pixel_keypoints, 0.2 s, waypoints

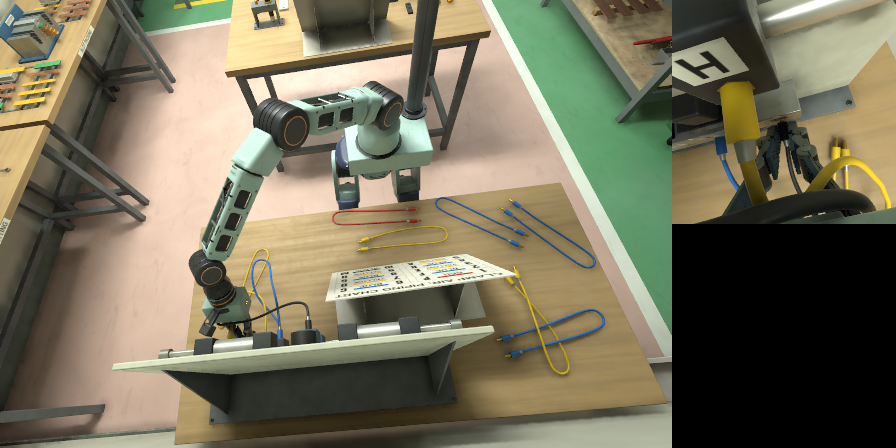R -243 319 869, 15 79 59, -99 13 7, 13. Base. Camera 967, -11 -45 -89

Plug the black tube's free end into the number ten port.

R396638491413679492407679491 B500500500
